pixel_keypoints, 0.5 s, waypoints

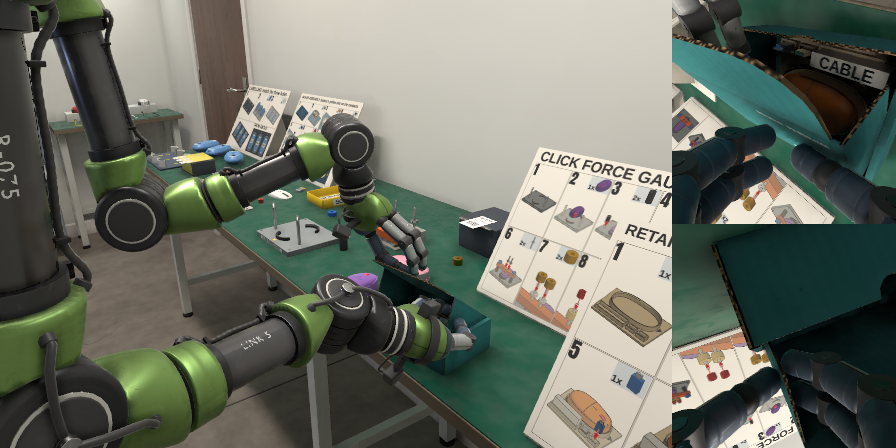R 174 145 798, 57 2 82, -73 -45 51, 2, tips 0 -10 145, 12 7 146, -12 10 147. L 124 72 888, 61 79 -8, -41 40 82, 10, tips 0 13 145, 12 -14 147, -12 -14 146. Base. Camera 505, -5 -94 -35

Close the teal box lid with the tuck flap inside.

R581646413622658425594634440t500489500i500512501m500510500 L527480505567567500574561509t500488496i500511497m500511497 B500500500
